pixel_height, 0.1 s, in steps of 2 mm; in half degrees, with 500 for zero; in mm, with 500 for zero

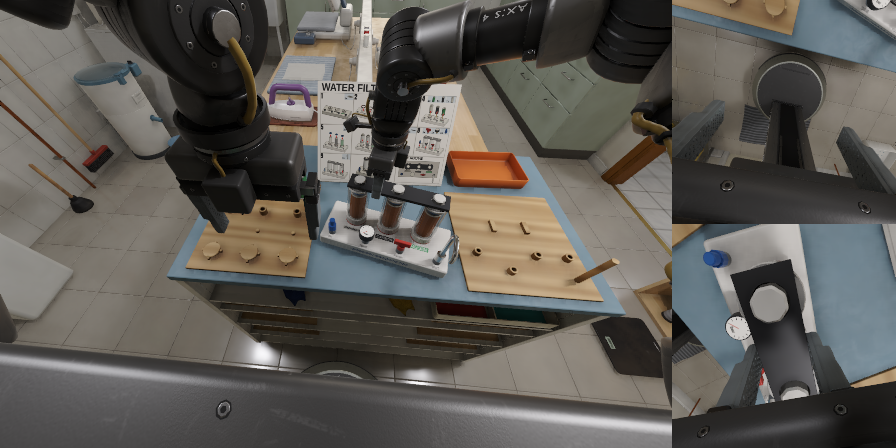R 102 407 414, 0 100 0, 34 0 94, 43. L -88 247 182, 0 100 0, 100 0 -8, 110. Camera 1467, 0 80 60, 100 0 0

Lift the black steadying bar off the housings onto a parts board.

R378185530500500500490 L265224610
